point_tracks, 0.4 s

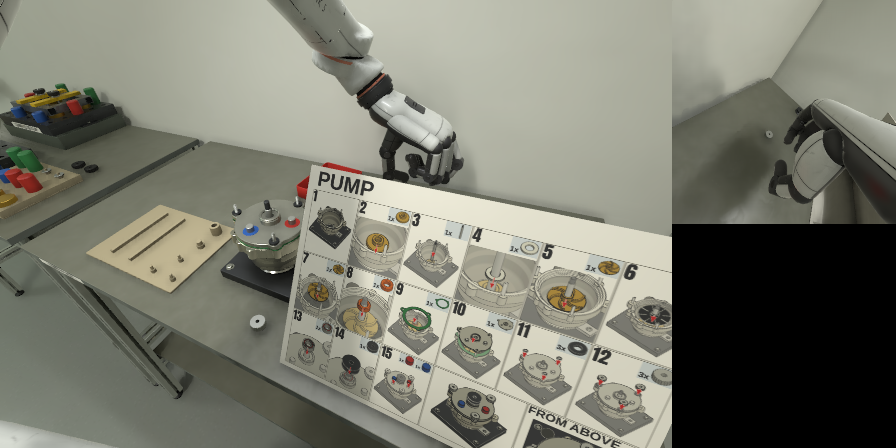R 166 -78 625, 9 79 61, 95 11 -29, 19, tips 24 38 155, 25 95 157, 9 61 106, -14 57 94, -30 55 85. Camera 1321, -5 -77 -63
0: (421.5, 126.3, 0.553)
1: (407.1, 183.6, 0.631)
2: (426.8, 185.0, 0.620)
3: (0.024, 0.038, 0.155)
4: (0.025, 0.095, 0.157)
5: (0.009, 0.061, 0.106)
6: (-0.014, 0.057, 0.094)
7: (-0.030, 0.055, 0.085)

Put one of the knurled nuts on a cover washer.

0: (458.4, 151.9, 0.568)
1: (439.5, 204.8, 0.647)
2: (460.0, 205.3, 0.639)
3: (0.024, 0.037, 0.155)
4: (0.024, 0.096, 0.157)
6: (-0.014, 0.057, 0.093)
